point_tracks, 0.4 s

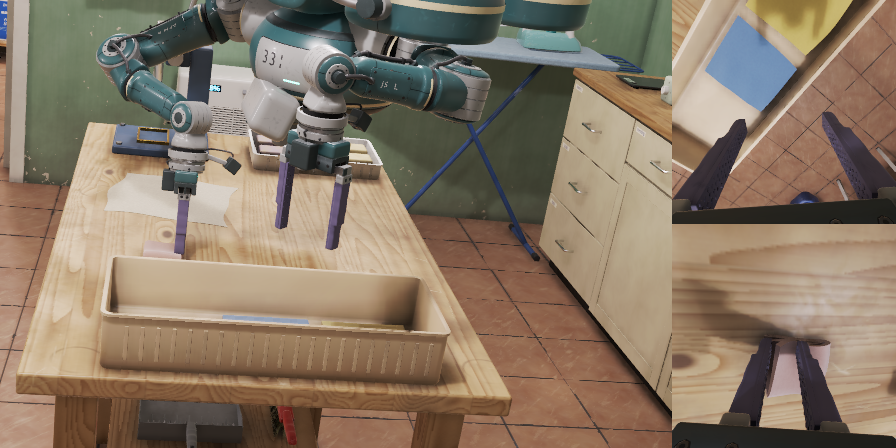R -279 38 1860, -11 98 16, 14 18 -97, 26. L -41 8 1457, -14 93 35, 79 32 -52, 80. Camera 752, 14 -93 -35
0: (184.9, 178.2, 1.840)
1: (178.8, 242.0, 1.882)
2: (178.7, 247.0, 1.837)
10: (317.0, 147.2, 1.415)
11: (334.1, 240.4, 1.431)
12: (278.6, 217.6, 1.483)

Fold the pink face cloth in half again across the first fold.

0: (183.4, 165.0, 1.814)
1: (178.2, 226.1, 1.873)
2: (177.4, 235.0, 1.821)
10: (317.1, 147.3, 1.415)
11: (334.1, 240.4, 1.431)
12: (278.6, 217.6, 1.484)
